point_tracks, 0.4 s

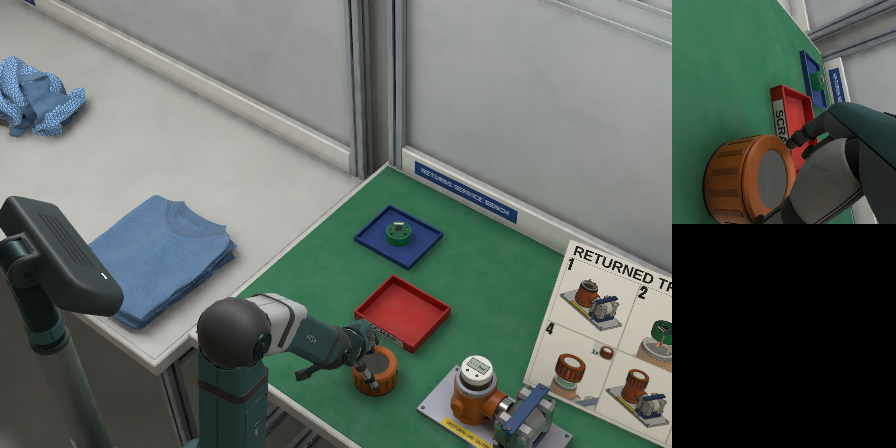R 72 262 1877, 45 64 63, 5 -72 69, 61, tips 15 -3 125, 15 101 125, 6 45 63. Base. Camera 1570, -5 -71 -71
0: (345.2, 324.7, 1.801)
1: (372.5, 378.2, 1.849)
2: (373.4, 343.5, 1.905)
3: (0.015, -0.003, 0.125)
4: (0.015, 0.101, 0.125)
5: (0.006, 0.045, 0.063)
base: (0.000, 0.000, 0.000)

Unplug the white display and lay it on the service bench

0: (362.2, 307.7, 1.758)
1: (381.2, 367.4, 1.804)
2: (388.8, 330.3, 1.862)
3: (0.015, -0.009, 0.124)
4: (0.015, 0.102, 0.125)
5: (0.006, 0.044, 0.073)
